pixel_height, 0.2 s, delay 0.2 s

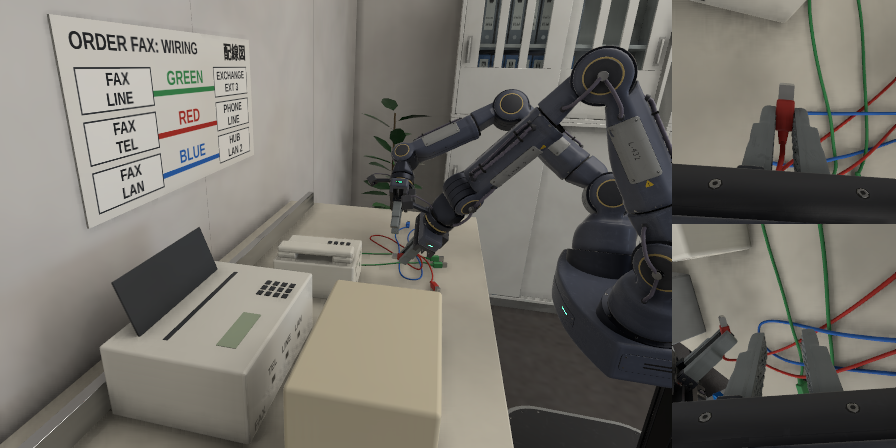R 167 410 1113, -17 70 -69, 18 71 68, 28. L 174 431 964, -42 82 39, 19 -34 92, 13. Base. Camera 492, 1 34 94, 100 -2 0

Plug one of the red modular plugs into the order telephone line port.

R394226082500500500500 L403255059475498506487 B500500500
